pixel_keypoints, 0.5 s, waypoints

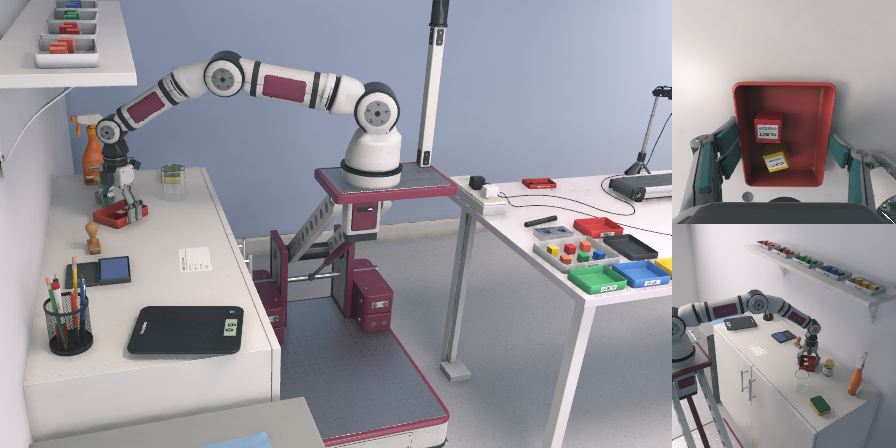R -607 -30 1851, -5 91 41, -89 -23 40, 94. Camera 1607, 5 -91 -42

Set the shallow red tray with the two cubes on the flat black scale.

R280394485299461486271449484
